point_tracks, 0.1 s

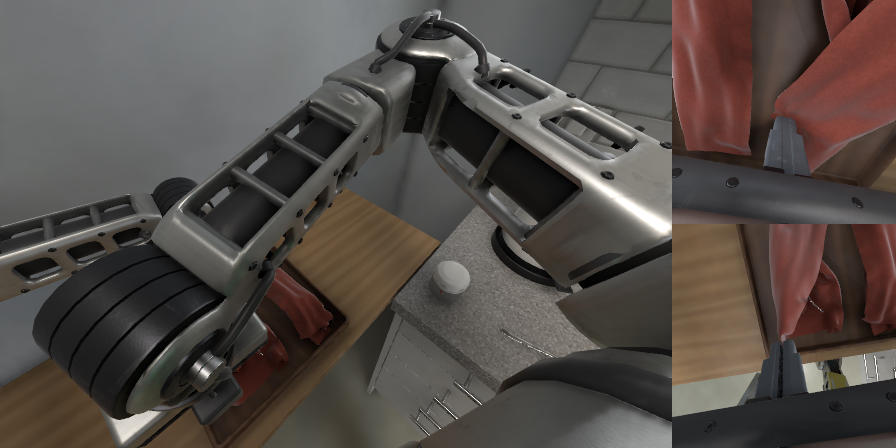R -139 174 285, -22 60 77, 70 -45 56, 2. L -222 115 493, -7 67 74, -70 49 -52, 0. Base. Head -22 45. Camera 449, 0 -71 -71
0: (189.3, 354.9, 0.193)
1: (203.8, 383.0, 0.279)
2: (222.1, 367.9, 0.291)
10: (203.8, 244.3, 0.404)
11: (218.3, 284.3, 0.488)
12: (227.7, 278.1, 0.498)
base: (0.000, 0.000, 0.000)
head: (-0.384, 0.785)

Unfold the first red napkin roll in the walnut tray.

0: (194.0, 351.4, 0.199)
1: (207.4, 379.4, 0.286)
2: (223.9, 365.9, 0.297)
10: (203.9, 243.6, 0.402)
11: (216.3, 284.9, 0.484)
12: (228.8, 276.7, 0.498)
head: (-0.383, 0.785)
